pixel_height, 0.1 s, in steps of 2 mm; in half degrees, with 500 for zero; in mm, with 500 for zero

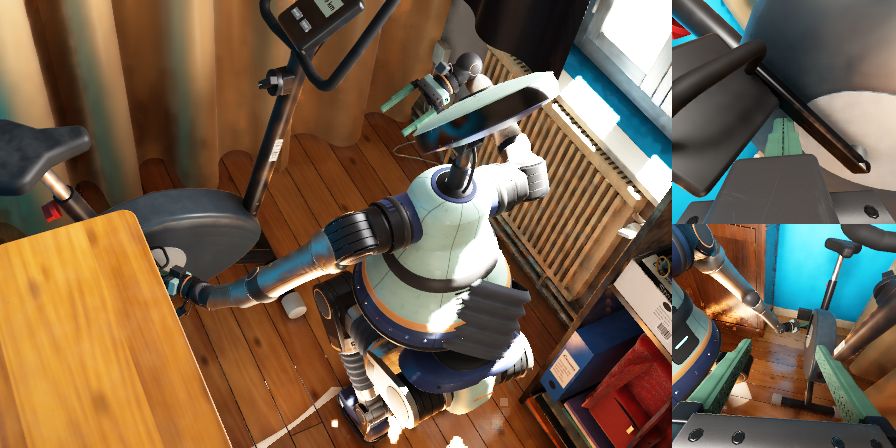R 286 1266 1334, -77 42 -49, -55 -4 83, 80. L -358 1719 1154, -89 7 45, 42 49 77, 0. Camera 2072, 8 79 61, 99 -11 0

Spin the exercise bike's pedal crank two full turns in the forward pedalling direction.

R395118403 L142262181498518505505
